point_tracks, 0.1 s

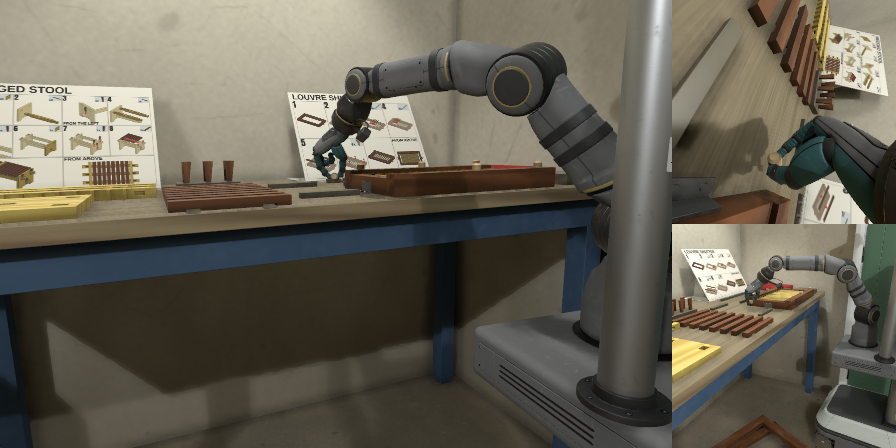R -4 -112 988, 23 74 63, -96 9 25, 6, tips 13 26 104, 13 52 105, 5 38 54. Base. Camera 893, -2 -99 -17
0: (319.8, 125.9, 0.912)
1: (339.0, 172.3, 0.985)
2: (327.6, 173.6, 0.992)
3: (0.013, 0.026, 0.104)
4: (0.013, 0.052, 0.105)
5: (0.005, 0.038, 0.054)
base: (0.000, 0.000, 0.000)

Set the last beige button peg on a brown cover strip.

0: (321.1, 120.0, 0.917)
1: (336.1, 170.6, 0.980)
2: (327.6, 171.0, 0.986)
3: (0.013, 0.032, 0.102)
4: (0.014, 0.046, 0.104)
base: (0.000, 0.000, 0.001)
